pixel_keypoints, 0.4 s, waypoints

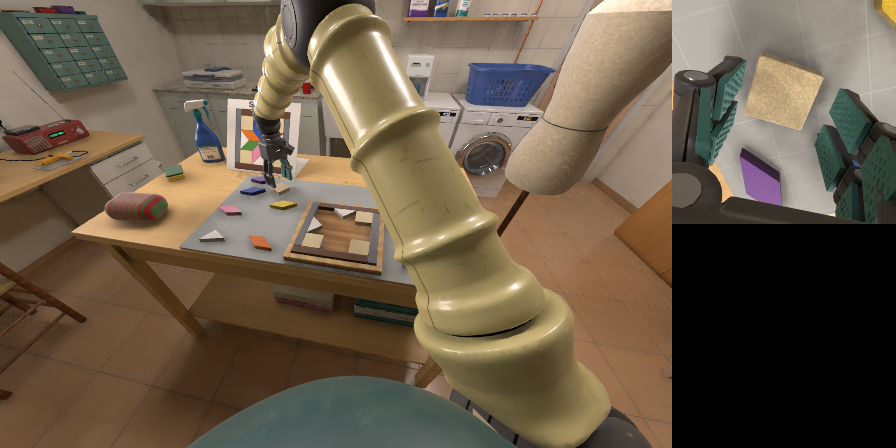R -218 -175 856, 0 76 65, -67 49 -56, 64. Base. Head -22 41. Camera 1361, 0 -75 -66

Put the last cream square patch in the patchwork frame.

R437389512451428510433440513 B500500500
